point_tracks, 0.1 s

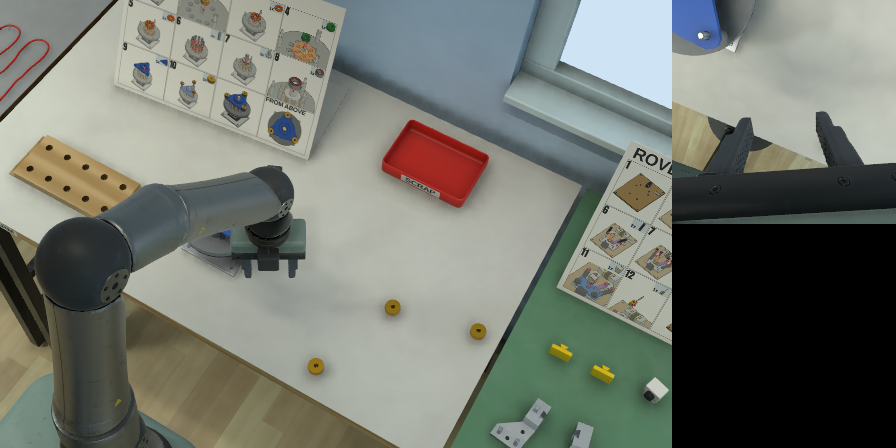R -105 72 1523, -4 51 86, 100 0 5, 58. Base. Camera 2303, 3 -52 -86
0: (267.2, 230.3, 1.420)
1: (244.4, 268.4, 1.521)
2: (293.7, 268.1, 1.525)
base: (0.000, 0.000, 0.000)

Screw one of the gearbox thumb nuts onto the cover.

0: (284.0, 258.4, 1.417)
1: (260.2, 294.8, 1.518)
2: (309.6, 295.1, 1.521)
